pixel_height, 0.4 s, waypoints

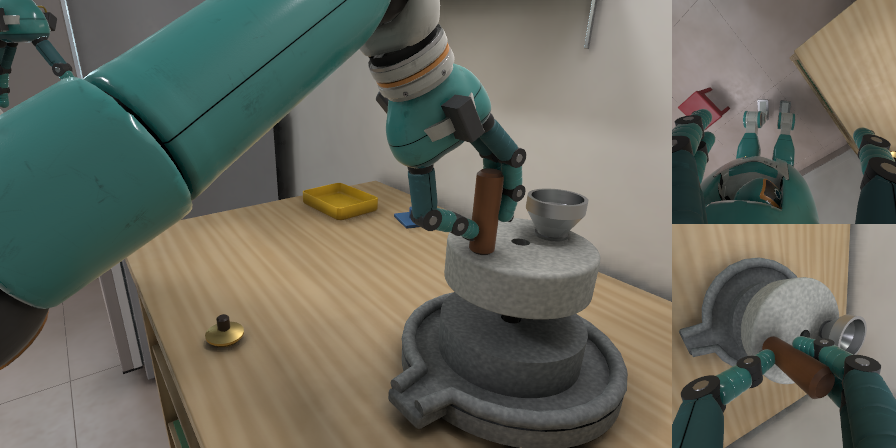R 132 159 405, 47 86 22, 78 -52 36, 16, tips 0 -16 144, 12 16 147, -12 17 147. L -482 86 766, 0 100 0, 99 0 -16, 126, tips 0 75 145, 12 -74 147, -12 -74 147. Base. Camera 357, -1 38 93, 100 2 0

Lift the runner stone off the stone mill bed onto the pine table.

R482174237502500496485t500526487i500479489m500478489 L035099271500500500500 B500500500
